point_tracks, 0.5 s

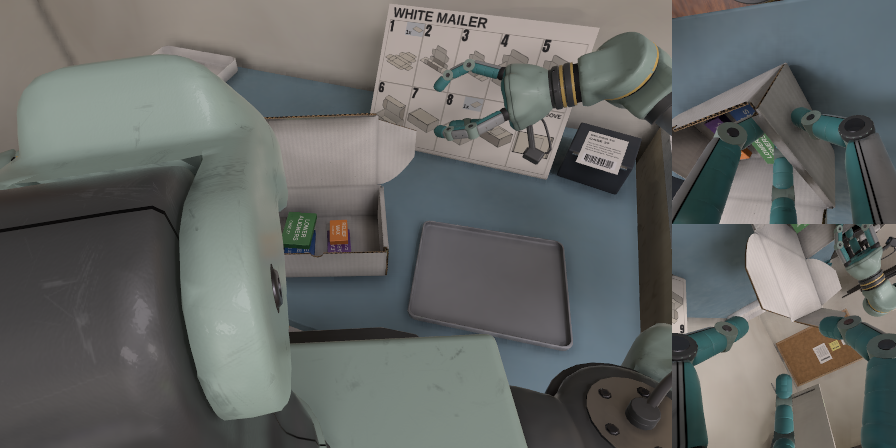R 180 -177 670, -84 9 54, -55 -22 -81, 72, tips 0 -44 147, 38 22 146, -38 22 146. L -144 33 761, 36 61 71, -93 24 27, 3, tips 0 16 145, 5 -4 146, -5 -4 146. Base. Camera 1511, -6 -65 -76
0: (528.3, 93.5, 0.605)
1: (456.0, 124.4, 0.707)
2: (437.1, 99.5, 0.633)
3: (0.000, -0.044, 0.147)
4: (0.038, 0.022, 0.146)
5: (-0.038, 0.022, 0.146)
10: (219.5, 198.8, 0.676)
11: (250.5, 242.8, 0.765)
12: (261.8, 239.9, 0.758)
13: (0.000, 0.016, 0.145)
14: (0.005, -0.004, 0.146)
15: (-0.005, -0.004, 0.146)
base: (0.000, 0.000, 0.000)

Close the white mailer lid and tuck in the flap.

0: (528.2, 94.0, 0.606)
1: (456.0, 124.9, 0.708)
2: (437.1, 100.0, 0.633)
10: (218.1, 199.4, 0.676)
11: (244.6, 244.2, 0.768)
12: (266.6, 237.3, 0.757)
13: (0.000, -0.008, 0.131)
14: (-0.025, 0.014, 0.119)
15: (0.022, 0.013, 0.120)
